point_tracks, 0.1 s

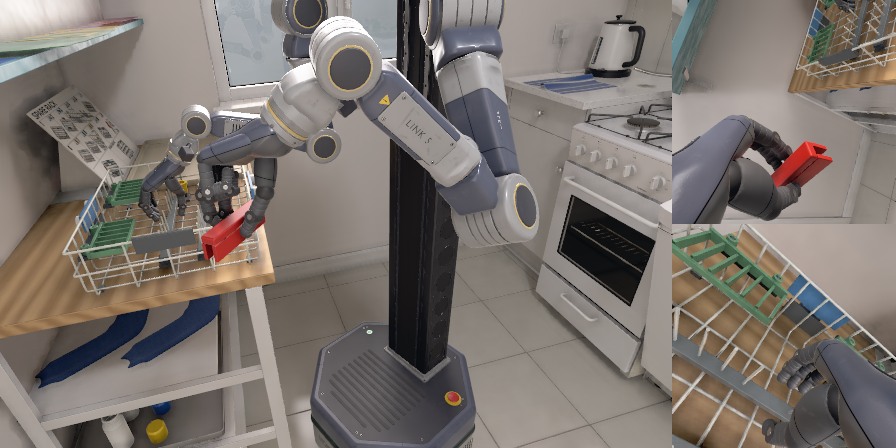R -411 -26 1008, 6 86 50, -96 19 -21, 44, tips 15 17 124, 21 75 125, 4 76 125, -12 77 122, -28 79 109. L -127 -1 515, -17 96 23, 92 24 -30, 15, tips 16 -31 124, 24 -60 126, 6 -61 125, -10 -43 56, -22 -41 51. Base. Camera 1328, -6 -86 -50
0: (153.1, 166.6, 0.948)
1: (180.5, 210.0, 1.014)
2: (153.2, 214.8, 1.001)
3: (0.015, 0.017, 0.124)
4: (0.021, 0.075, 0.125)
5: (0.004, 0.076, 0.125)
6: (-0.012, 0.077, 0.122)
7: (-0.028, 0.079, 0.109)
10: (245.3, 125.4, 0.488)
11: (245.6, 225.8, 0.510)
12: (222.1, 219.2, 0.521)
13: (0.016, -0.031, 0.124)
14: (0.024, -0.060, 0.126)
15: (0.006, -0.061, 0.125)
16: (-0.010, -0.043, 0.056)
17: (-0.022, -0.041, 0.051)
base: (0.000, 0.000, 0.000)

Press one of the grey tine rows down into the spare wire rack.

0: (155.2, 173.0, 0.955)
1: (181.0, 215.9, 1.020)
2: (156.3, 220.3, 1.008)
3: (0.015, 0.020, 0.124)
4: (0.021, 0.072, 0.125)
5: (0.004, 0.073, 0.125)
6: (-0.012, 0.072, 0.122)
7: (-0.028, 0.075, 0.109)
10: (245.3, 125.3, 0.488)
11: (240.4, 224.4, 0.512)
12: (226.8, 220.5, 0.518)
13: (0.019, -0.052, 0.116)
14: (0.022, -0.047, 0.121)
15: (0.006, -0.053, 0.121)
17: (-0.021, -0.041, 0.052)
